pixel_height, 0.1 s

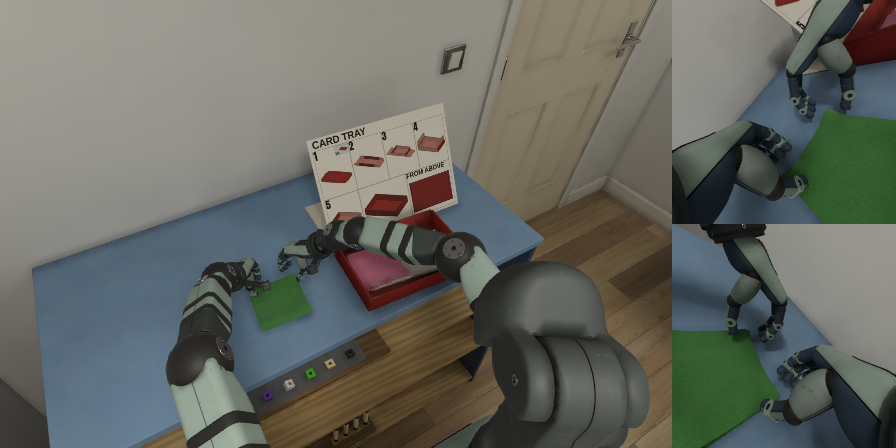R -111 881 705, -19 97 -14, -80 -7 60, 36, tips 12 16 104, 18 65 105, 3 64 105, -11 64 102. L -196 882 668, 20 98 7, 7 6 -100, 36, tips 12 -15 105, 18 -63 105, 3 -63 105, -10 -64 102. Base. Camera 911, 0 71 71, 100 0 0

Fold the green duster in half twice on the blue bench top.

R291273041506499506492t500502500i500498500m500498500r500497500 L256282039508502501498t500499500i500501500m500500500r500503500 B500500500
